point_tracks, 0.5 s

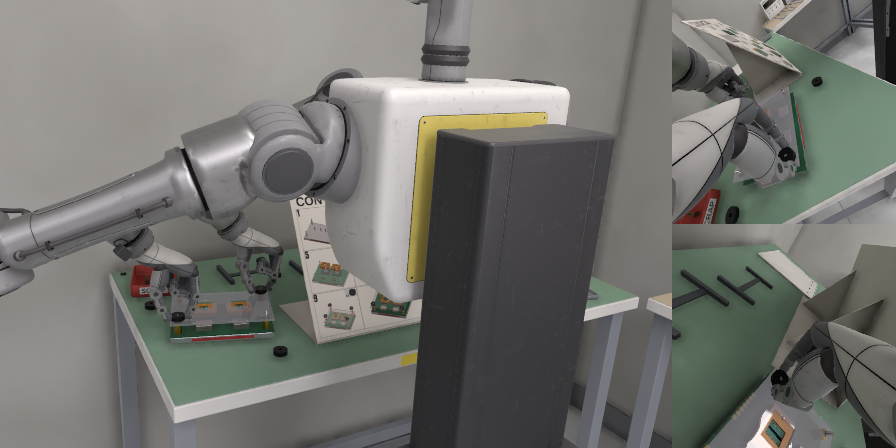R -162 132 1334, -4 95 30, 88 -11 46, 10, tips 16 33 133, 16 71 135, 7 48 68, -11 46 60. L -302 170 1191, -4 95 30, -88 11 -45, 11, tips 16 -32 133, 17 -70 136, 7 -49 67, -12 -46 60. Base. Camera 589, 4 -95 -30
0: (259.1, 231.5, 1.299)
1: (252.5, 286.0, 1.327)
2: (265.7, 283.8, 1.341)
3: (0.016, 0.033, 0.133)
4: (0.016, 0.071, 0.135)
5: (0.007, 0.048, 0.068)
6: (-0.011, 0.046, 0.060)
10: (174.2, 253.1, 1.156)
11: (168.5, 313.5, 1.184)
12: (184.6, 310.8, 1.198)
13: (0.016, -0.032, 0.133)
14: (0.017, -0.070, 0.136)
15: (0.007, -0.049, 0.067)
16: (-0.012, -0.046, 0.060)
base: (0.000, 0.000, 0.000)

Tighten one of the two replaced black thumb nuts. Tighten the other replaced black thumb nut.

0: (258.4, 231.4, 1.297)
1: (251.0, 285.9, 1.326)
2: (265.0, 283.7, 1.340)
3: (0.016, 0.032, 0.133)
6: (-0.011, 0.046, 0.061)
10: (173.5, 253.3, 1.155)
11: (167.4, 313.9, 1.183)
12: (184.1, 311.0, 1.198)
14: (0.018, -0.070, 0.136)
15: (0.007, -0.048, 0.068)
